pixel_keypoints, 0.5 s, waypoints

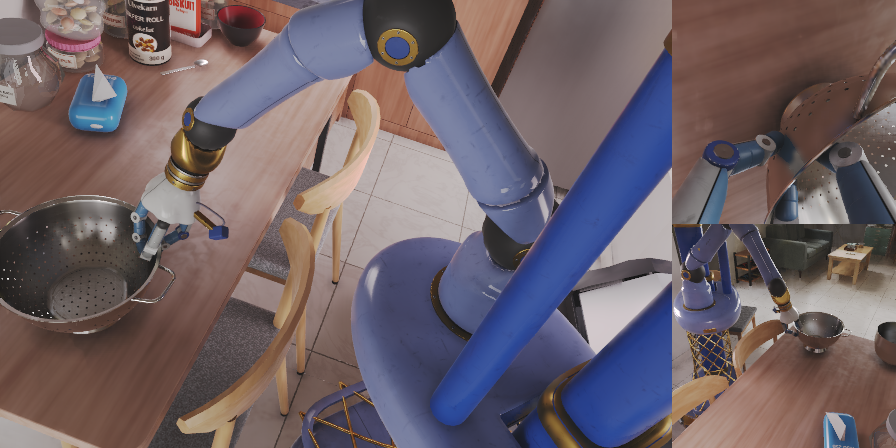R -299 40 891, -50 71 49, -73 -4 -68, 0, tips 0 -7 146, 6 5 145, -4 6 146. Camera 815, 18 -68 -71

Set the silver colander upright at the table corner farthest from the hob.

R342457504332539518296538487t500528481i468479467m531478466
